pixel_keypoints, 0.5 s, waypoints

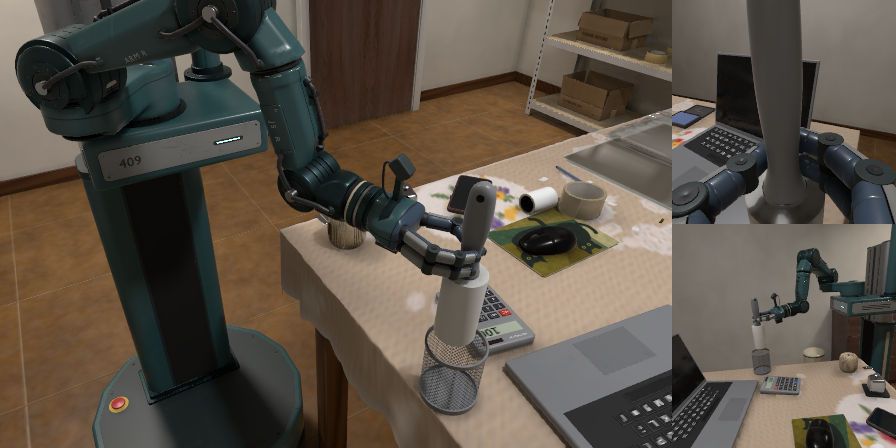R 152 36 576, 82 41 -40, -56 48 -67, 11, tips 0 -13 121, 10 11 122, -10 13 123. Camera 596, 0 -83 -56

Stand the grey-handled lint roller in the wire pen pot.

R545516530635572524628586537t500526485i500477488m500474485
